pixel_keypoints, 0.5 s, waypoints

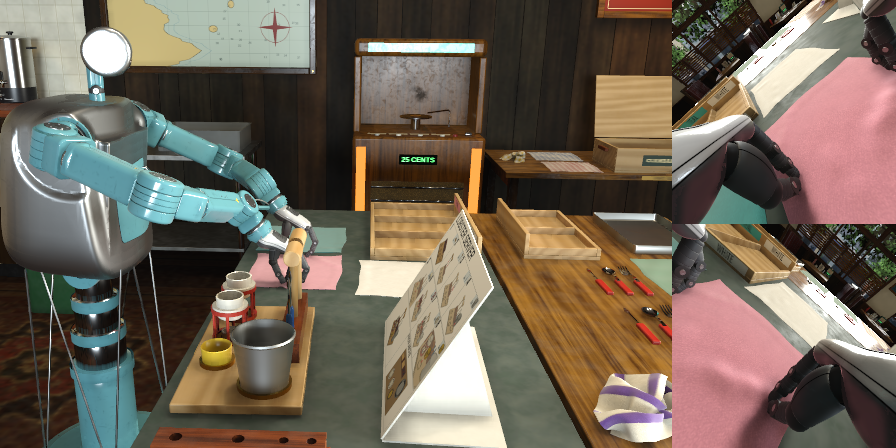R -123 139 1587, 2 94 35, 100 -1 -3, 9, tips 15 35 123, 21 45 124, 4 73 125. L -108 83 1773, 1 98 21, -99 -2 13, 9, tips 15 -34 123, 20 -45 124, 4 -71 125. Base. Camera 601, 1 -96 -28

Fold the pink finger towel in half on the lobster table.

R449515500447580500454580500t501505499i500496499m500495500 L460480500457542500465543500t500495501i501498501m500499500
